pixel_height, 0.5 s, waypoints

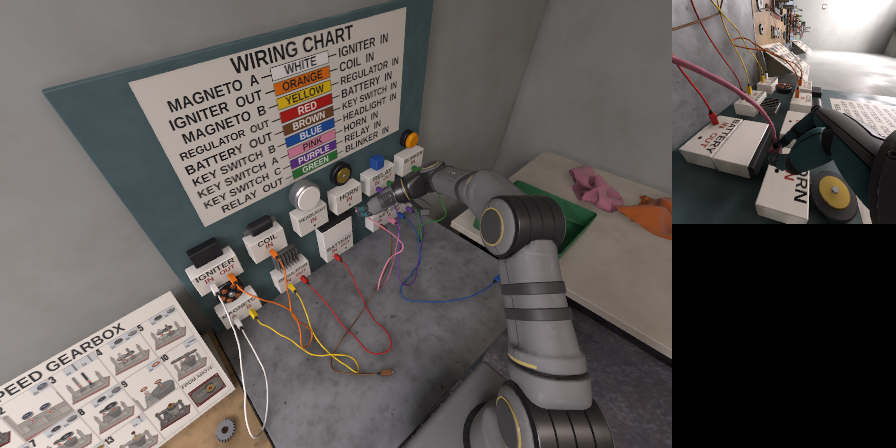R 25 561 631, -54 67 52, -77 -14 -62, 3, tips 13 28 104, 13 48 105, 6 37 53. Base. Camera 800, -6 69 72, 100 8 0

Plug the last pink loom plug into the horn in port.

R359210238500501500497t501506498i501494498m500500501
